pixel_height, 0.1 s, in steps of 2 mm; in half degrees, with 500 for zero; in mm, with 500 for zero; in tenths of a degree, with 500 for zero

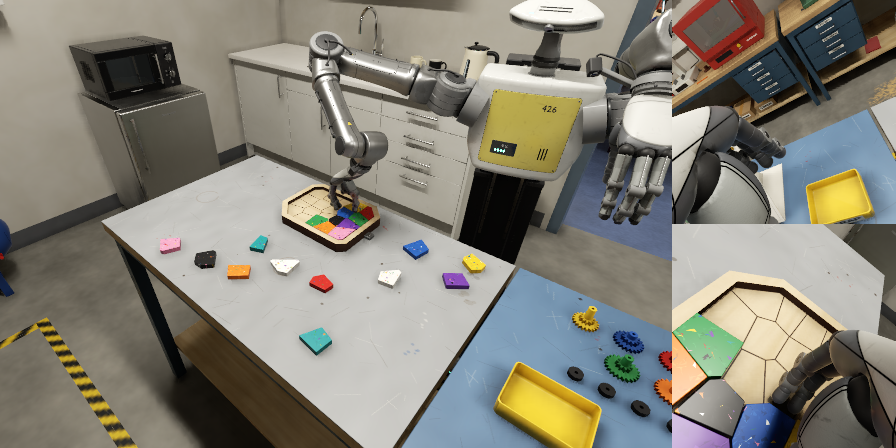R 30 645 996, 12 98 -12, -77 17 62, 50, tips 13 18 134, 26 84 136, 7 84 135, -11 43 71. L 431 304 510, 0 100 0, 42 0 91, 104, tips 9 10 133, 25 -112 135, 7 -113 135, -11 -113 131. Base. Camera 1543, 0 58 81, 100 0 0

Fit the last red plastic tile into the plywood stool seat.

R344201461499493501500t500500500i500500500m500500500r500500500 L608192620 B500500500
